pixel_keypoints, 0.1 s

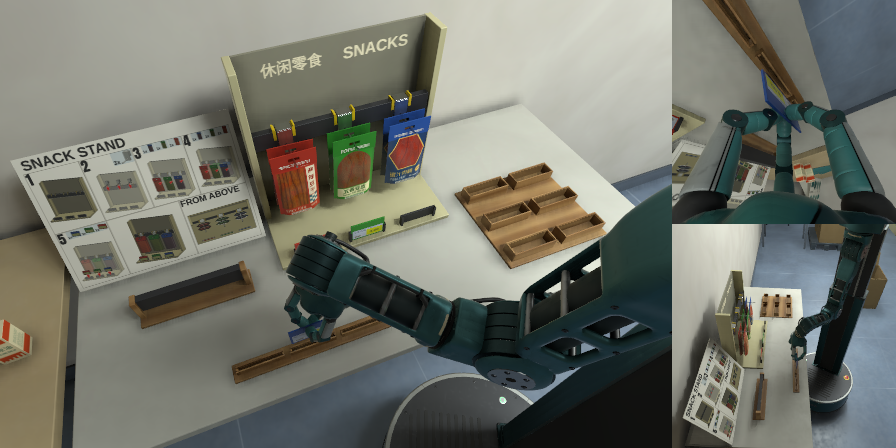R -48 180 720, -29 68 67, -60 42 -68, 0, tips 0 -6 148, 9 5 150, -6 3 148. Base. Camera 765, -3 -62 -79

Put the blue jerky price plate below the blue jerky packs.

R501571514489619524474641500t500521485i469482473m527484475 B500500500
